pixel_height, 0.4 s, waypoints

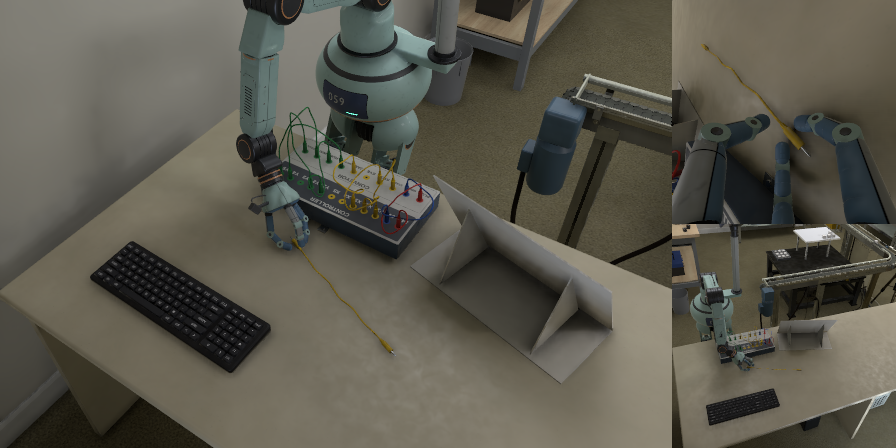R -100 1128 1045, 37 71 -59, -38 70 61, 32, tips 0 -27 147, 20 10 145, -21 10 146. Base. Camera 1147, 0 71 70, 100 0 0

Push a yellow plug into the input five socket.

R295236033500500500517t500501500i508512504m494511503 B500500500
